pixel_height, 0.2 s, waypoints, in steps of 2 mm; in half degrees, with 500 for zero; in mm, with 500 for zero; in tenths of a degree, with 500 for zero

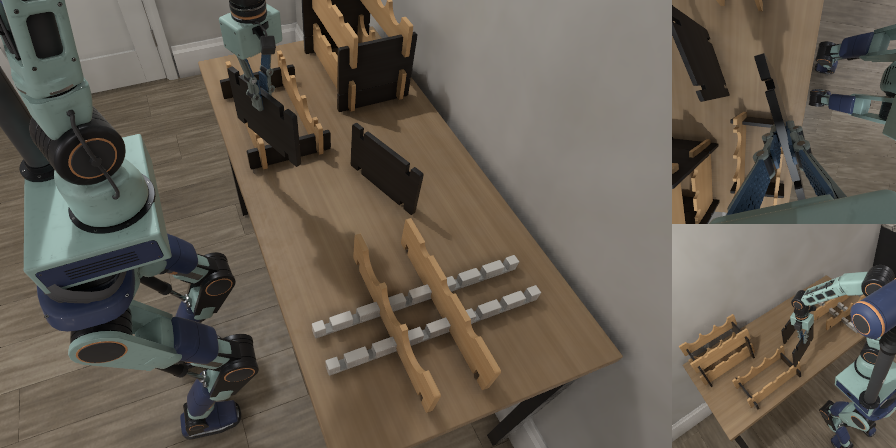R -149 637 805, 1 100 -1, -73 0 -68, 11. Base. Camera 1642, 1 80 60, 100 -1 0

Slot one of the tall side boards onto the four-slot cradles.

R259080505501481500489 B500500500
